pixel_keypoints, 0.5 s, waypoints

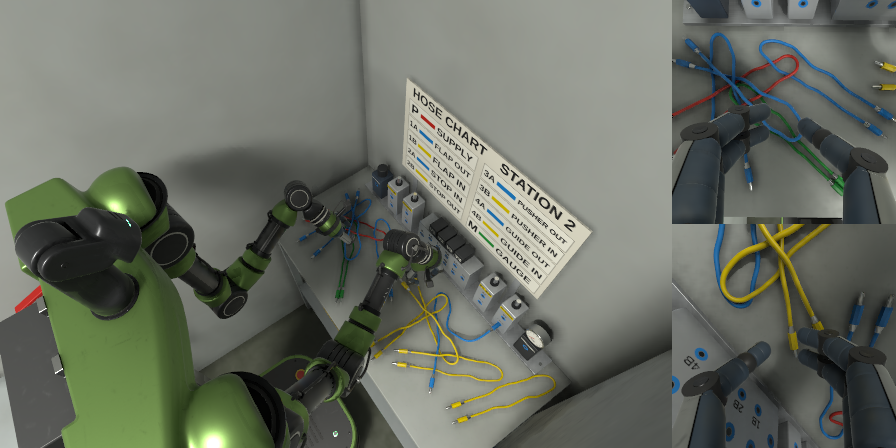R 262 160 1286, 10 53 84, -99 16 2, 24, tips 0 -21 146, 12 20 147, -12 20 147. L 37 24 1320, 48 22 85, 48 74 -46, 25, tips 0 21 145, 12 -21 147, -12 -21 147. Base. Camera 1277, -10 -52 -85

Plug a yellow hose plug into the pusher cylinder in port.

R584550521586573521576578519t500500500i500500499m500500500 L492497500513516502508504498t500501500i500499500m500499500 B500500500
